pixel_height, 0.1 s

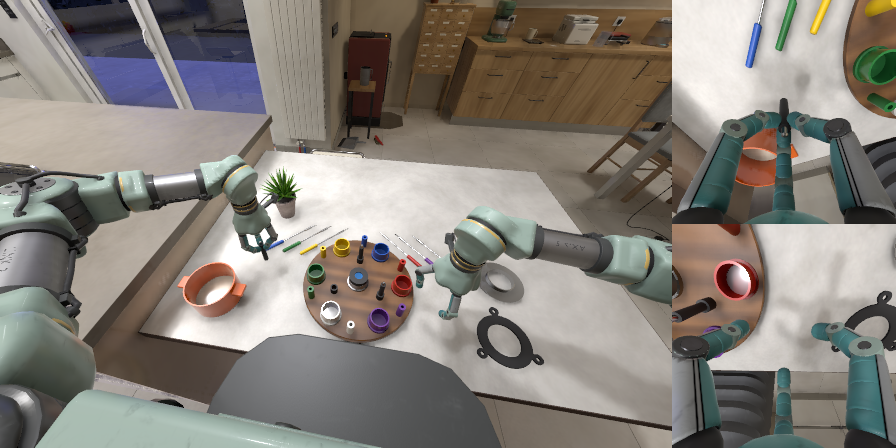R 257 541 265, 0 100 0, 79 0 -61, 76, tips 0 -52 146, 38 22 147, -37 21 147. L -218 536 418, 0 100 0, 100 0 -5, 8, tips 0 13 146, 10 -6 146, -10 -6 146. Base. Camera 666, 0 73 68, 100 0 0

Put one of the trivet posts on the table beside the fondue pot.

R417286135500499500480t500510500i489494500m511494500 L243241114500500500492t500485492i482511488m519511487 B500500500
